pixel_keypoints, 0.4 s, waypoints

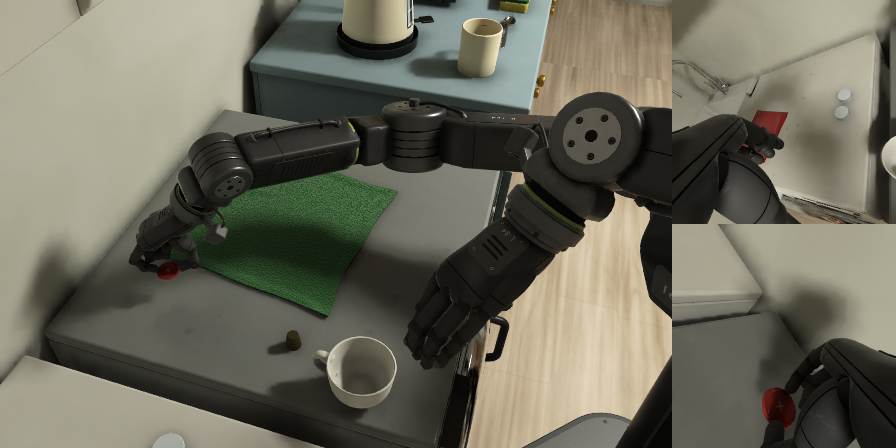R -244 68 931, 1 72 69, -100 6 -6, 17, tips 14 19 91, 14 59 91, 5 37 57, -8 34 51, -17 33 47. L 114 89 584, 1 72 69, 89 -32 32, 81, tips 13 10 103, 18 -89 104, 3 -90 105, -11 -90 102, -24 -88 86. Camera 1586, 0 -72 -69

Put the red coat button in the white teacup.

R364469407385566417369571414t500505499i500494499m500500497r500500498l500500498
